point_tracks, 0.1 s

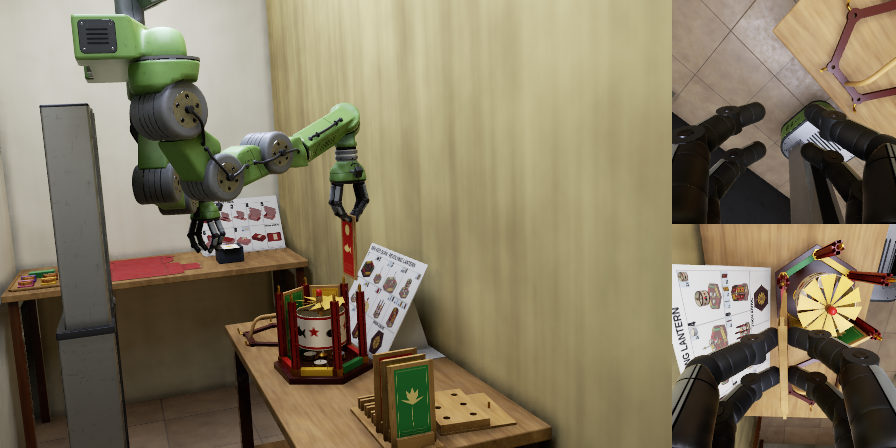R 36 -20 1787, 5 99 14, -93 10 -36, 1, tips 18 -9 146, 18 8 147, -18 8 146, -18 -9 146. L -412 76 2153, 5 99 14, 89 2 -46, 30, tips 18 23 147, 18 -23 147, -18 -23 147, -18 23 147. Base. Camera 642, -6 -99 -14
0: (346.3, 170.5, 1.770)
1: (352.3, 215.1, 1.791)
2: (345.0, 215.9, 1.783)
3: (0.018, -0.009, 0.146)
4: (0.018, 0.008, 0.147)
5: (-0.018, 0.008, 0.146)
6: (-0.018, -0.009, 0.146)
10: (203.7, 209.5, 2.137)
11: (212.9, 246.9, 2.141)
12: (200.4, 246.4, 2.164)
13: (0.018, 0.023, 0.147)
14: (0.018, -0.023, 0.147)
15: (-0.018, -0.023, 0.147)
16: (-0.018, 0.023, 0.147)
base: (0.000, 0.000, 0.000)

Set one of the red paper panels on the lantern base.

0: (346.9, 171.9, 1.770)
1: (352.7, 216.6, 1.791)
2: (345.7, 217.3, 1.784)
3: (0.018, 0.004, 0.140)
4: (0.018, -0.011, 0.137)
5: (-0.018, -0.011, 0.137)
6: (-0.018, 0.010, 0.137)
10: (203.7, 209.5, 2.136)
11: (212.9, 246.9, 2.141)
12: (200.4, 246.4, 2.164)
14: (0.018, -0.023, 0.146)
15: (-0.018, -0.023, 0.146)
16: (-0.018, 0.023, 0.146)
